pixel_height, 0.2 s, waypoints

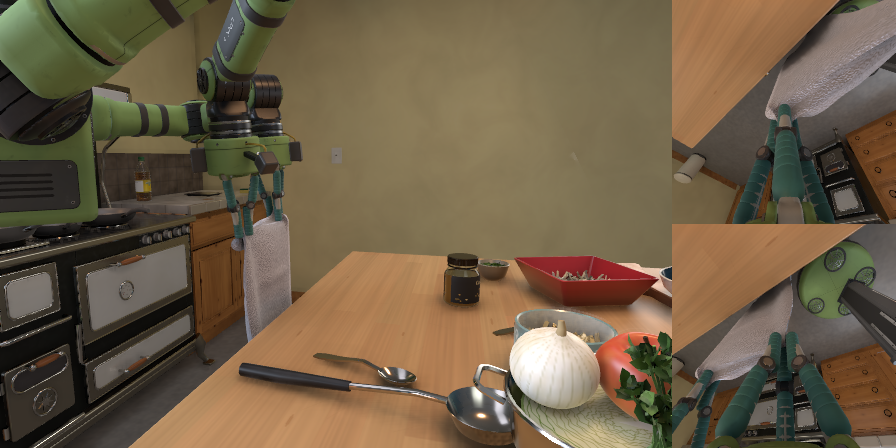R -152 115 695, 5 99 9, -27 10 -96, 7. L -116 110 835, 9 100 0, -51 5 -86, 7. Camera 271, 0 15 99, 100 0 0

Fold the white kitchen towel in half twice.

R241228156500500500497 L275214161500500500497
